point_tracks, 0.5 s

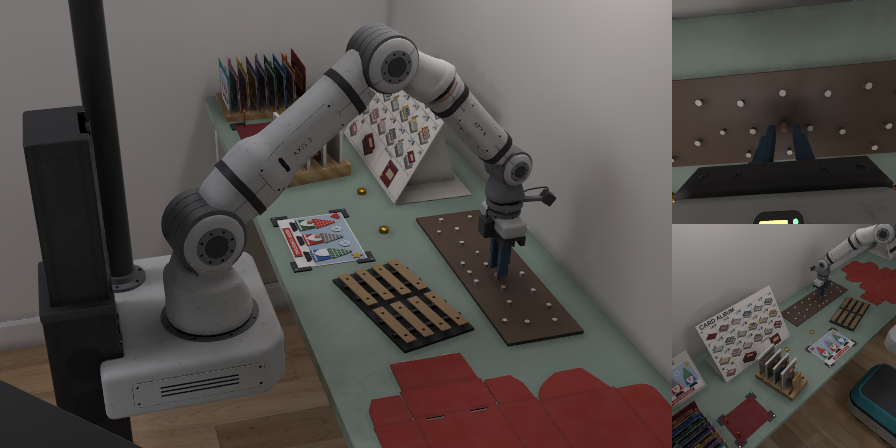R 322 82 1905, 1 87 49, 27 47 -84, 23. Base. Camera 1035, 0 -87 -48
0: (502.7, 211.4, 1.847)
1: (493.4, 259.2, 1.923)
2: (502.4, 270.2, 1.887)
base: (0.000, 0.000, 0.000)

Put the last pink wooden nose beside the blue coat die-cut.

0: (502.1, 217.4, 1.853)
1: (492.9, 264.8, 1.930)
2: (501.8, 275.9, 1.894)
